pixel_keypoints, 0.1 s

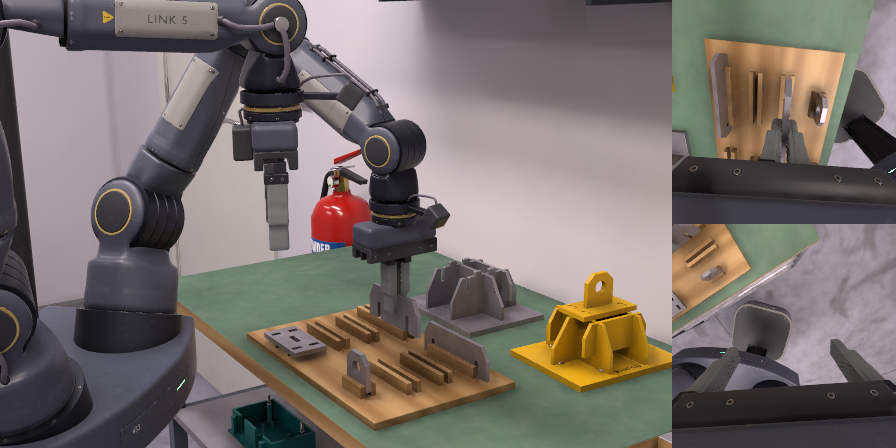R -67 1 1062, 2 97 25, 10 25 -96, 110. L 84 112 1325, 2 97 26, -86 15 -49, 6. Base. Camera 575, -2 -97 -25

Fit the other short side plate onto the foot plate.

R436342500 L562472509556596510568592508
